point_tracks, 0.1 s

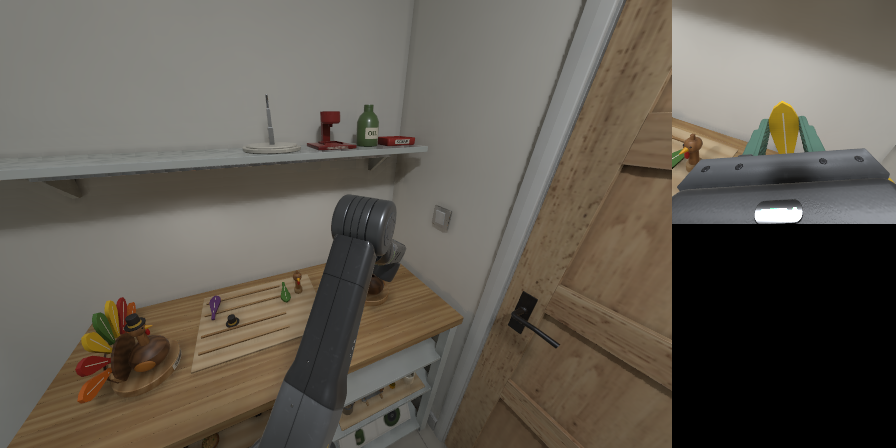R 47 70 922, -52 -35 78, 80 -52 30, 41. Base. Camera 1569, 0 -91 -42
0: (364.6, 253.2, 0.828)
1: (340.6, 244.2, 0.913)
2: (352.1, 236.1, 0.931)
base: (0.000, 0.000, 0.000)

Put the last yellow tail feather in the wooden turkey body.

0: (369.5, 259.5, 0.819)
1: (347.2, 248.3, 0.910)
2: (358.3, 241.0, 0.923)
